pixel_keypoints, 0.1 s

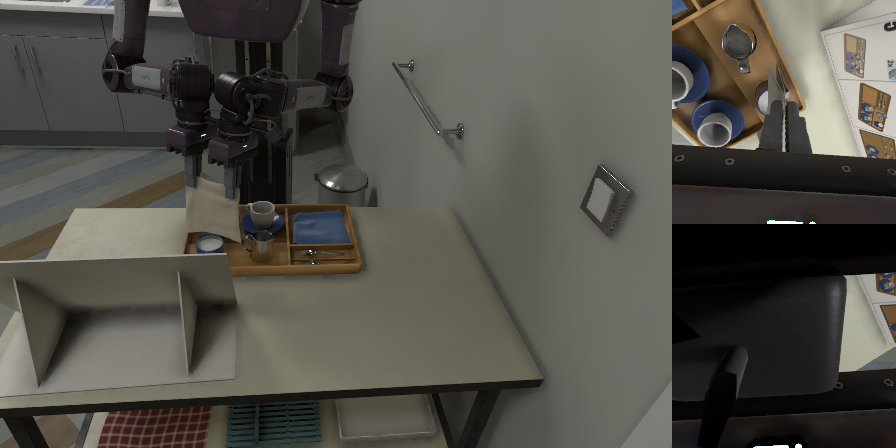R -308 -94 1037, -13 89 44, -38 37 -85, 3. L -219 -67 1010, -14 89 44, -38 36 -85, 3. Base. Camera 758, 7 -81 -58

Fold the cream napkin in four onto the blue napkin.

R357353500362431503353436497 L398369500392455497400448502 B494512569
